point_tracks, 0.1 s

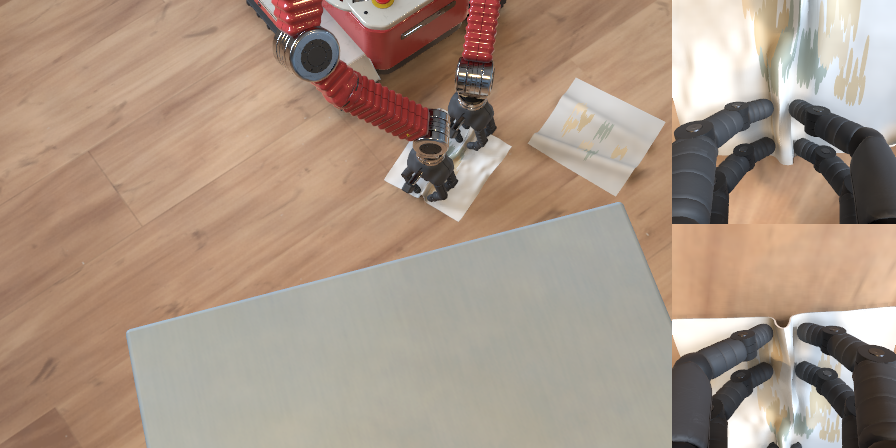R 200 -79 2398, 6 42 91, -81 -51 29, 18, tips 18 -16 146, 18 18 146, -18 17 146, -18 -18 146. L 290 -195 2445, 6 42 91, -81 -52 29, 11, tips 18 11 147, 18 -16 146, -18 -15 147, -18 17 146. Camera 2164, -6 -42 -91
0: (429.5, 159.5, 2.289)
1: (435.8, 190.4, 2.392)
2: (420.9, 181.5, 2.403)
3: (0.018, -0.016, 0.146)
4: (0.018, 0.018, 0.146)
5: (-0.018, 0.017, 0.146)
6: (-0.018, -0.018, 0.146)
10: (470.6, 105.3, 2.337)
11: (461.6, 129.9, 2.450)
12: (473.7, 137.0, 2.441)
13: (0.018, 0.011, 0.147)
14: (0.018, -0.016, 0.146)
15: (-0.018, -0.015, 0.147)
16: (-0.018, 0.017, 0.146)

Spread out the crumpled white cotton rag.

0: (429.4, 159.7, 2.289)
1: (434.4, 189.6, 2.394)
2: (422.2, 182.4, 2.403)
3: (0.018, -0.012, 0.146)
4: (0.018, 0.014, 0.146)
5: (-0.018, 0.013, 0.146)
6: (-0.018, -0.014, 0.146)
10: (470.6, 105.3, 2.337)
11: (463.1, 130.9, 2.449)
12: (472.1, 136.2, 2.443)
13: (0.018, 0.006, 0.147)
14: (0.018, -0.012, 0.146)
15: (-0.018, -0.010, 0.147)
16: (-0.018, 0.013, 0.146)
